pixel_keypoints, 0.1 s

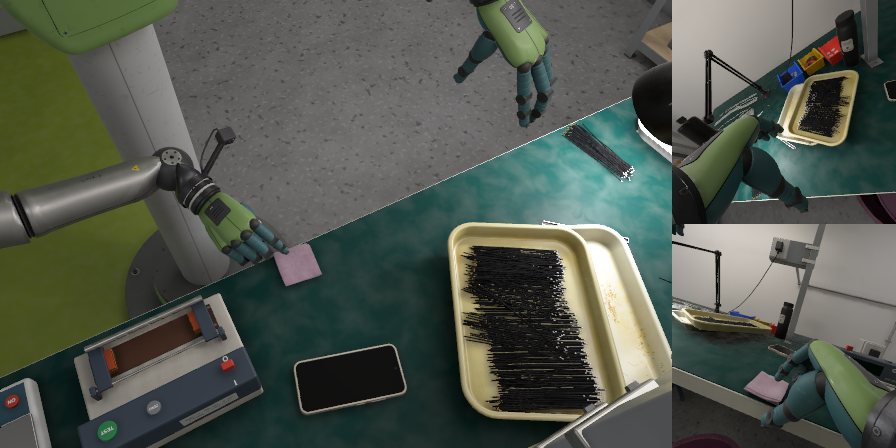R -98 43 854, 64 57 52, 40 32 -86, 38, tips 16 -4 125, 21 54 125, 6 44 74, -10 41 66, -21 39 60. L 226 -184 729, -2 53 85, -71 -60 36, 96, tips 15 12 123, 21 -106 124, 4 -106 125, -13 -107 122, -28 -104 102. Camera 783, 2 -53 -85

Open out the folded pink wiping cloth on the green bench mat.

R392490509439539512451561508t500500500i500500500m500500500r500500500l500500500 L682201500
